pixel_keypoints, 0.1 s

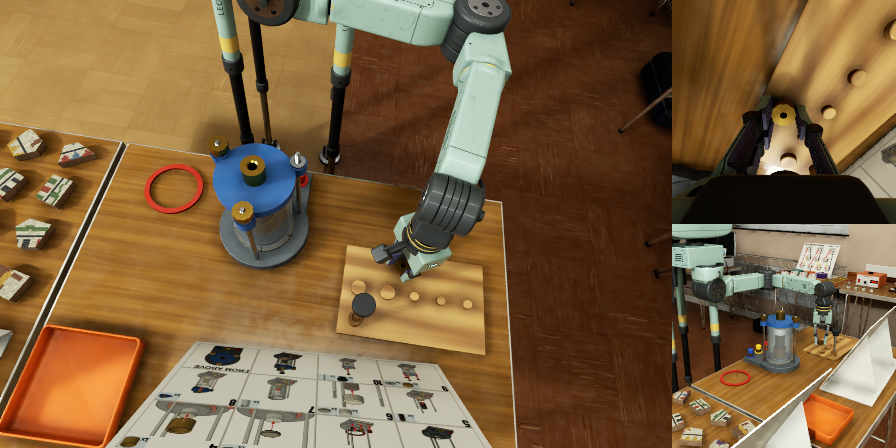R 126 79 714, -8 42 90, 35 86 -37, 27. Base. Camera 1457, 8 -42 -90

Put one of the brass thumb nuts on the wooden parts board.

R584525498559537503573584494 B500500500
